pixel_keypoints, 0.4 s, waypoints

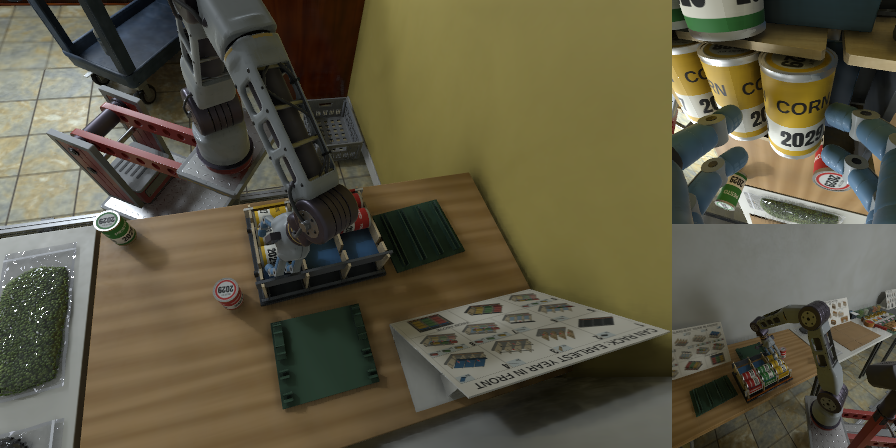R -139 55 675, -49 29 82, 24 95 -19, 62, tips 19 -39 147, 18 39 146, -18 38 146, -18 -38 146. Base. Camera 1561, 12 -46 -88

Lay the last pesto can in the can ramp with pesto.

R458510467432502473441560472t500498500i500500500m500502501r500499501 B500500500
